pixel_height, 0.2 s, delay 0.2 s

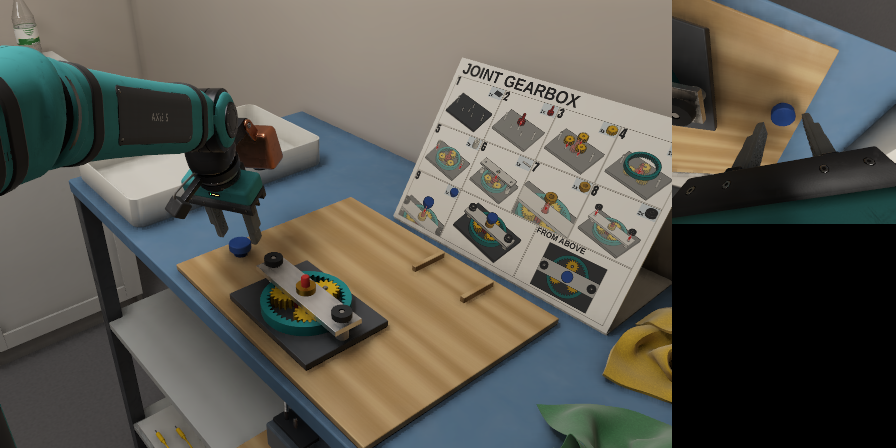R -158 536 874, 11 95 28, -93 0 37, 50. Camera 591, 0 51 86, 100 1 0

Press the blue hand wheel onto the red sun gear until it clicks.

R239241035
